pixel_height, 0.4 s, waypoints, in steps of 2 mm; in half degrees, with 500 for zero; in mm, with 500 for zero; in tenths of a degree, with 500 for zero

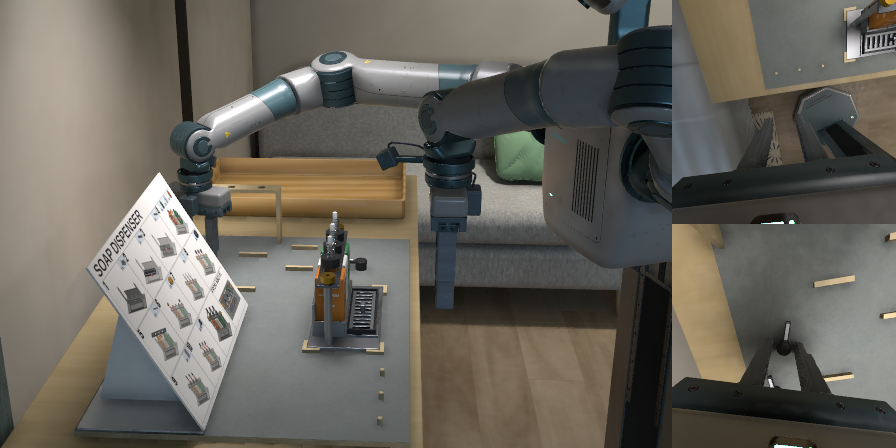R -278 791 1795, 1 100 0, 93 -1 -36, 39. L 149 593 1244, 0 100 1, 7 -1 100, 40. Base. Camera 1661, 0 37 93, 100 1 0

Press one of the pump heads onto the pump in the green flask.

R201266432500500501500 L443291534 B500500500
